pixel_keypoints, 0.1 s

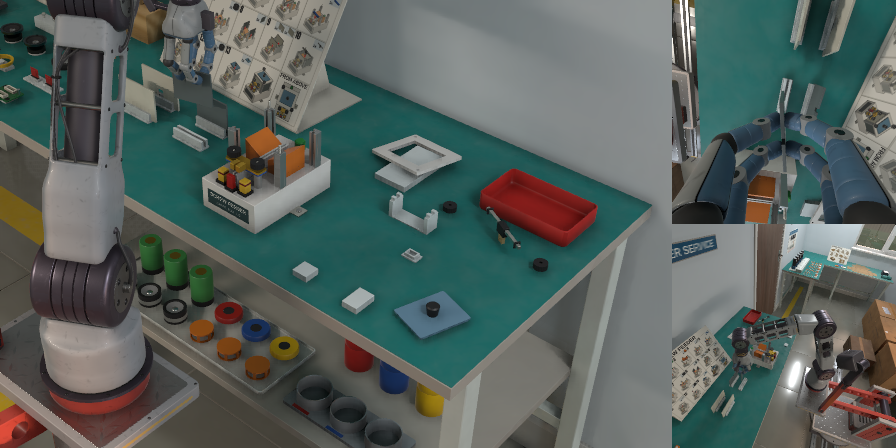R -266 -276 1954, -2 80 60, 46 -53 71, 0, tips 18 -8 144, 18 6 144, -18 7 144, -18 -7 144. Base. Camera 1100, 2 -80 -59

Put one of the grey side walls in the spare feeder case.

R356179491358273491363266492t500515492i500476486m500475485r500524487 B500500500
